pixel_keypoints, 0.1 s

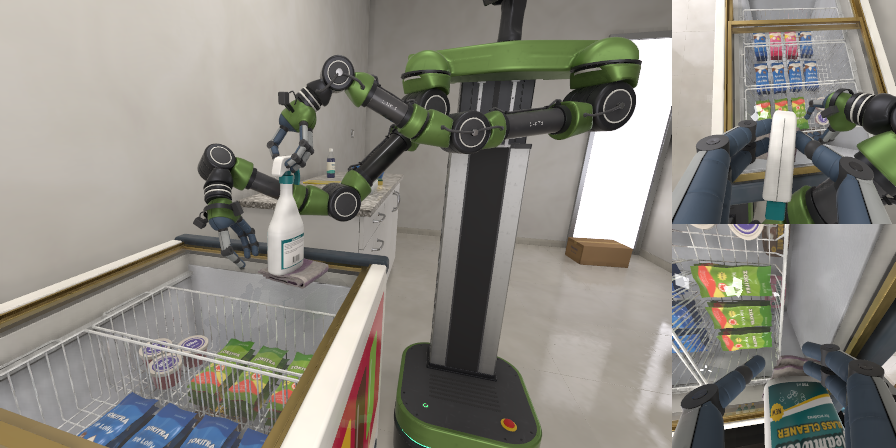R -218 79 757, 36 89 30, 14 -36 92, 40, tips 0 -29 146, 12 28 147, -12 28 146. L -114 -136 699, -24 95 -21, -89 -13 43, 17, tips 0 16 144, 12 -18 146, -12 -18 147. Camera 1163, 1 -97 -25

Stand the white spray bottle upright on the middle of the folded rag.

R386481500405555505414540496t500500500i500500500m500499500 L462339503444409499452410508t500471484i500527488m500528487
